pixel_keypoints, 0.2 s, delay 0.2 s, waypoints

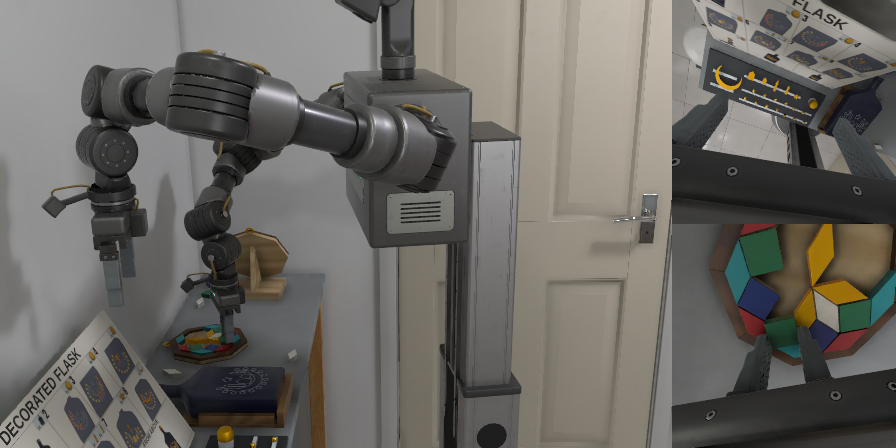R -257 262 1811, 3 96 29, -35 -26 90, 28. L -326 91 1165, 3 96 29, -10 -29 95, 110. Base. Camera 814, -3 -96 -29

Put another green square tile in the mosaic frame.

R388594500394669502390658499 L278474500 B500500499
